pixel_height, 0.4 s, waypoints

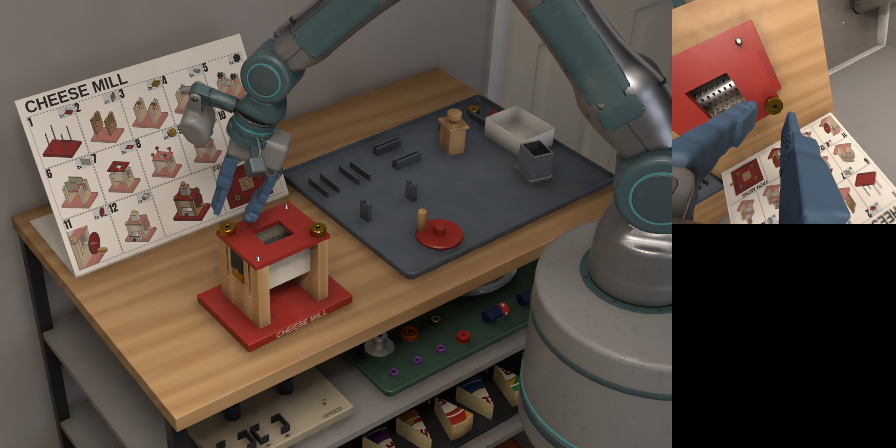R -164 979 1389, -33 94 3, -94 -33 7, 34. Base. Camera 1165, 0 59 81, 100 -1 0

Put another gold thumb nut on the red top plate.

R286159188497519489500 B500500500
